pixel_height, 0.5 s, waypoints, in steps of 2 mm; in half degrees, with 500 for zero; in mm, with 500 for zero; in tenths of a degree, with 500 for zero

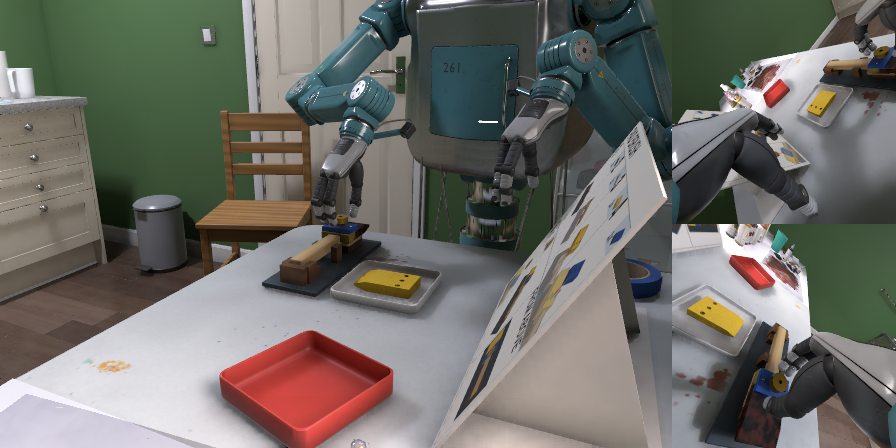R 6 279 942, 1 100 -1, -67 0 -74, 45, tips 15 17 125, 21 77 125, 4 77 125. L 282 207 828, 0 100 0, 68 0 73, 96, tips 15 12 123, 21 -106 124, 4 -106 125. Base. Camera 1098, -1 30 95, 100 2 0

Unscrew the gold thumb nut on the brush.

R342214409501575500500t500500500i500501500m500500500 L517186446
